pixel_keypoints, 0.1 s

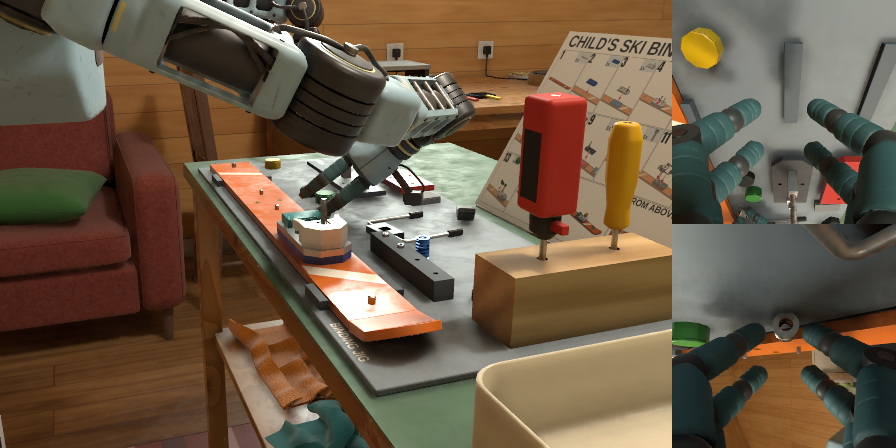R -22 -39 1055, -74 53 40, -28 29 -91, 25, tips 19 -21 131, 19 21 131, -19 21 131, -19 -21 131. L -40 -165 1335, 7 99 11, 94 -10 32, 32, tips 19 24 131, 19 -24 131, -19 -24 131, -19 24 131. Base. Camera 1140, 0 -95 -30

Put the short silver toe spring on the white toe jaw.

R546392502487458498479468505t500505500i500495500m500496500r500504500 L472266500492363501463366499t500501500i500500500m500499500r500500500 B500500500
